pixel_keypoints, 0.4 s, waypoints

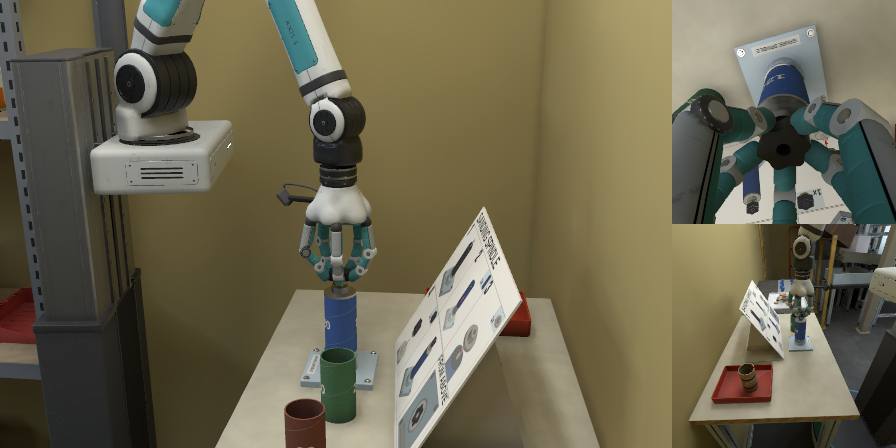R 6 78 1250, 2 96 28, 97 -8 21, 29, tips 0 -24 146, 21 -8 146, 13 17 146, -12 18 146, -23 -6 147. Camera 619, -2 -96 -29

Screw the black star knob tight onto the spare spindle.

R502464499494566512511572488t500515492i480507488m487484488r512481488l524503486
